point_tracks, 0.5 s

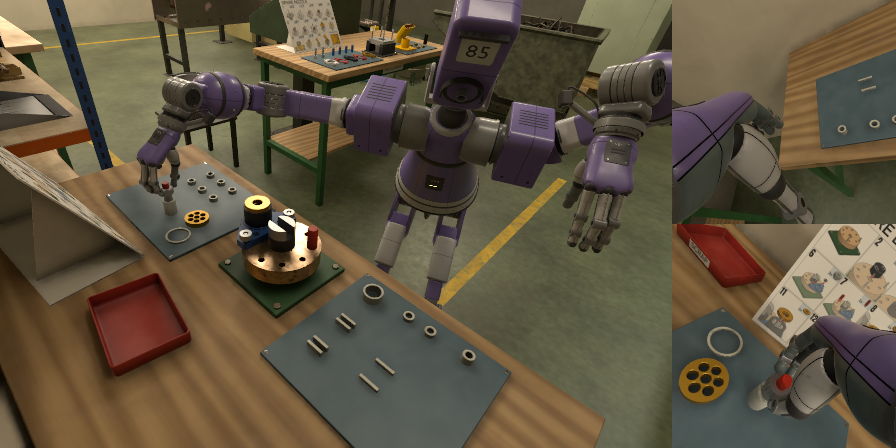R -414 -92 944, -8 79 60, -52 49 -70, 28, tips 14 25 125, 24 68 125, 6 68 125, -10 42 56. L 390 -6 638, -8 80 60, 34 -54 77, 96, tips 15 12 123, 21 -106 124, 4 -106 125, -13 -107 122. Base. Camera 604, 8 -80 -60
0: (155.0, 139.8, 0.872)
1: (173.0, 181.3, 0.961)
2: (156.7, 189.5, 0.927)
3: (0.014, 0.025, 0.125)
4: (0.024, 0.068, 0.125)
5: (0.006, 0.068, 0.125)
6: (-0.010, 0.042, 0.056)
10: (608.7, 153.5, 0.566)
11: (567.8, 201.7, 0.683)
12: (576.9, 239.7, 0.594)
13: (0.015, 0.012, 0.123)
14: (0.021, -0.106, 0.124)
15: (0.004, -0.106, 0.125)
16: (-0.013, -0.107, 0.122)
base: (0.000, 0.000, 0.000)

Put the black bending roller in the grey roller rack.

0: (175.2, 126.1, 0.819)
1: (199.0, 168.8, 0.920)
2: (168.4, 182.6, 0.863)
3: (0.015, 0.006, 0.124)
4: (0.024, 0.088, 0.125)
5: (0.006, 0.087, 0.125)
6: (-0.010, 0.041, 0.063)
10: (608.8, 153.4, 0.566)
11: (567.9, 201.7, 0.683)
12: (577.0, 239.7, 0.594)
